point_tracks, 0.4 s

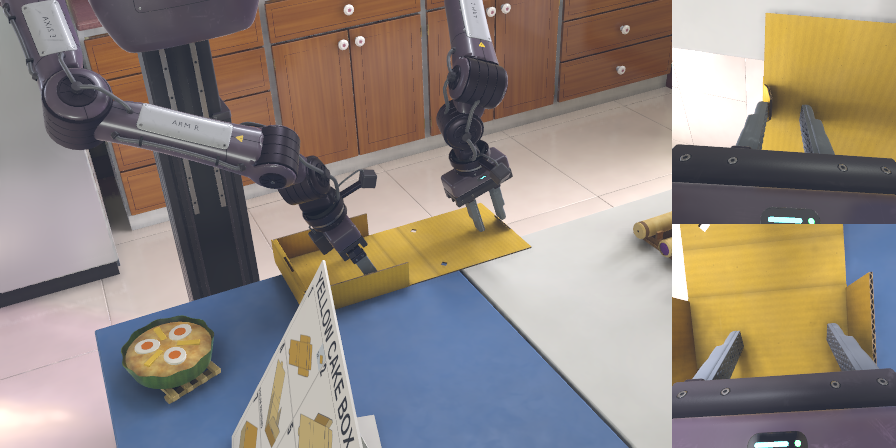R 48 69 1319, 48 66 58, 36 46 -81, 89. L 277 -11 1396, 35 74 57, -87 49 -10, 34. Base. Camera 1534, -9 -85 -53
0: (329.4, 217.1, 1.249)
1: (351.4, 247.9, 1.364)
2: (376.1, 280.3, 1.275)
10: (472.0, 164.9, 1.327)
11: (475.8, 224.3, 1.393)
12: (501.0, 209.7, 1.399)
base: (0.000, 0.000, 0.000)

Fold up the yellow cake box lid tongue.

0: (329.6, 219.2, 1.252)
1: (351.4, 249.9, 1.367)
2: (376.1, 282.4, 1.278)
10: (485.9, 159.7, 1.333)
11: (483.6, 220.7, 1.397)
12: (509.2, 208.3, 1.405)
